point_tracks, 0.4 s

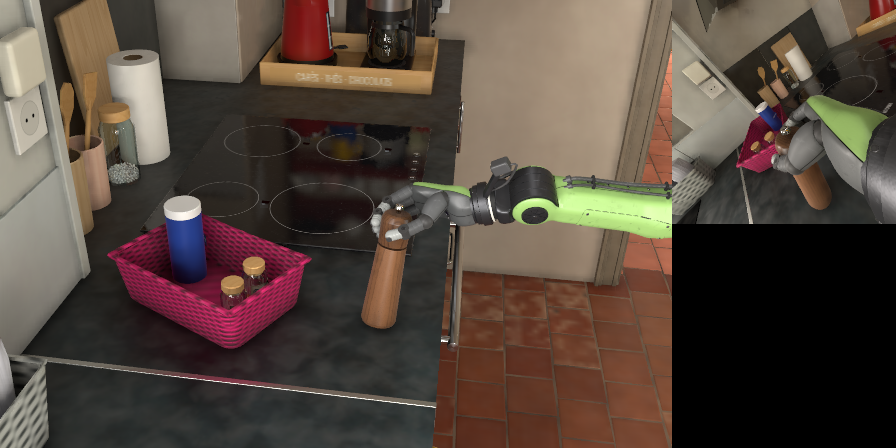R 75 6 1171, -82 54 -19, -47 -45 76, 27, tips 16 26 123, 21 65 124, 4 70 124, -13 72 121. Camera 764, 0 -86 -51
0: (447.4, 184.9, 1.194)
1: (392.7, 234.2, 1.154)
2: (376.6, 220.3, 1.189)
3: (0.016, 0.026, 0.123)
4: (0.021, 0.065, 0.124)
5: (0.004, 0.070, 0.124)
6: (-0.013, 0.072, 0.121)

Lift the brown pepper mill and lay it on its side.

0: (448.6, 171.8, 1.183)
1: (389.1, 217.5, 1.152)
2: (381.2, 210.8, 1.169)
3: (0.016, 0.042, 0.120)
4: (0.020, 0.055, 0.123)
5: (0.004, 0.062, 0.123)
6: (-0.012, 0.069, 0.121)
